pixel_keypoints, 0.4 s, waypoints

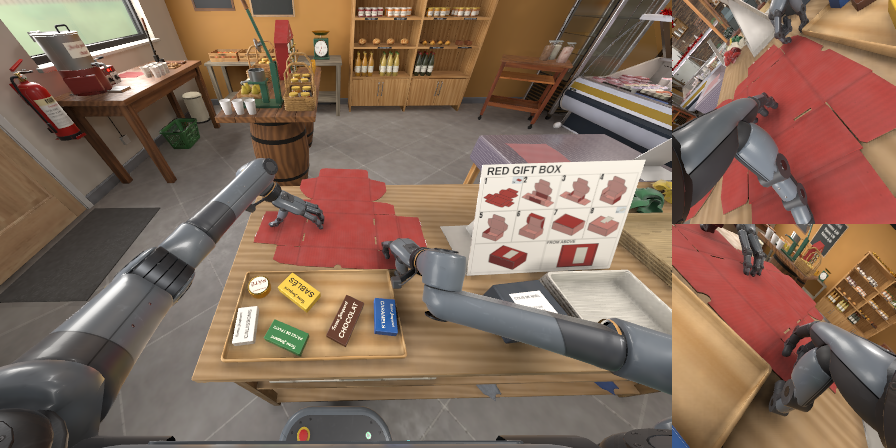R 166 120 652, -3 59 81, -22 -79 57, 24, tips 17 18 107, 26 73 109, 6 44 75, -13 40 67. L -133 9 768, 1 69 72, -100 1 0, 96, tips 17 37 106, 32 -129 106, 6 -131 107, -20 -130 104. Base. Head 0 46. Camera 1376, 0 -70 -72

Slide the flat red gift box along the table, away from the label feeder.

R567528509558572503552549511t500500500i500500500m500500500r500500500 L455465509443505505476505508t501500499i500500501m500509505r500500500 B500500500
